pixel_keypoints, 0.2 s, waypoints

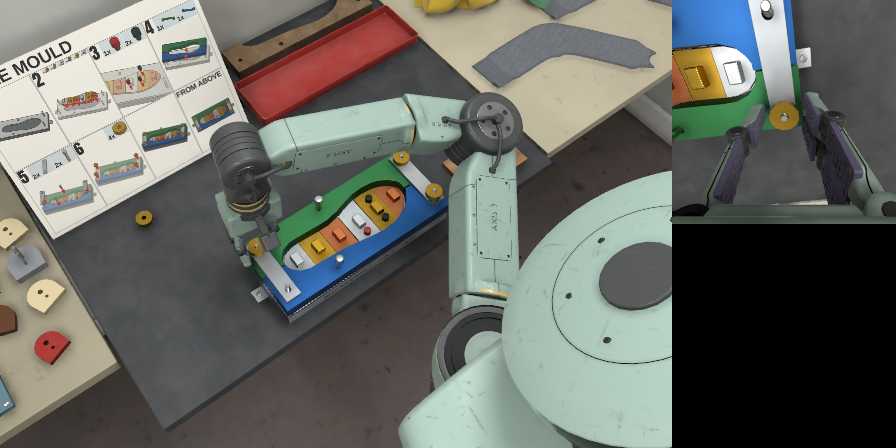R -130 33 1076, -2 50 87, -88 40 -25, 39. Base. Camera 1038, 2 -50 -87

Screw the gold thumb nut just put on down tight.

R413472500422515501418543499 B500500500
